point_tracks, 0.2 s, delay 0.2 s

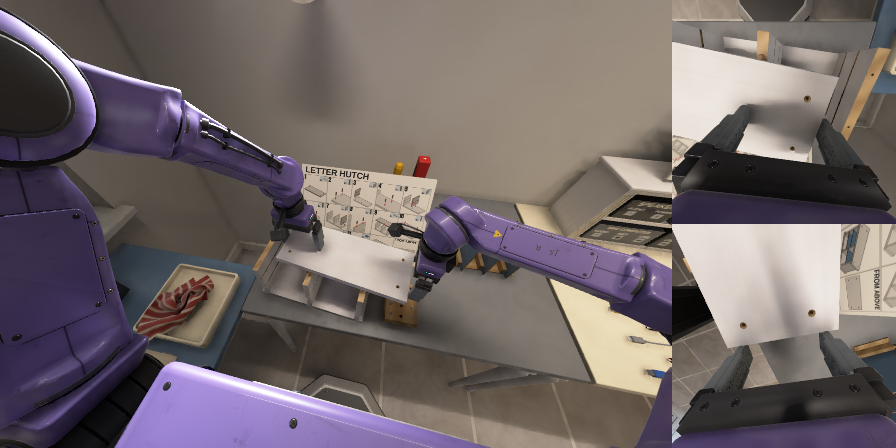R 200 131 552, -2 64 77, 34 -72 60, 94. L -91 45 611, 11 66 74, -93 -19 30, 94. Base. Head 12 50. Camera 694, 0 -64 -77
0: (433.5, 249.5, 0.459)
1: (412.9, 297.3, 0.517)
2: (418.8, 257.2, 0.586)
10: (290.5, 208.3, 0.522)
11: (283.6, 235.3, 0.629)
12: (320.8, 244.1, 0.594)
base: (0.000, 0.000, 0.000)
head: (0.211, 0.874)

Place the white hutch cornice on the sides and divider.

0: (429.8, 248.7, 0.457)
1: (408.1, 296.1, 0.517)
2: (414.4, 255.8, 0.585)
10: (289.8, 208.9, 0.521)
11: (284.6, 236.5, 0.627)
12: (321.5, 244.4, 0.590)
head: (0.210, 0.874)
